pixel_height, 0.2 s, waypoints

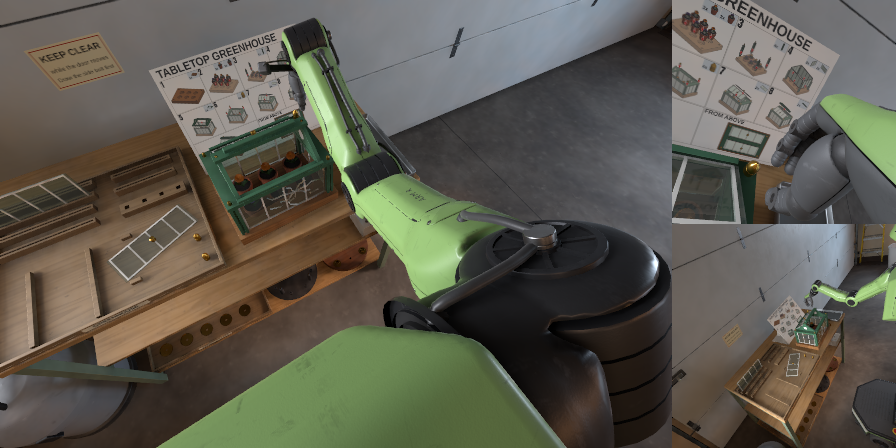R -87 516 640, 1 100 -1, -19 1 98, 21, tips 15 29 124, 24 64 125, 6 65 125, -10 40 66. Base. Camera 755, 0 87 49, 100 0 0

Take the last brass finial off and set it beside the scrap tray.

R294101219501495501501t500500500i500501500m500501500r500500500 B500500500
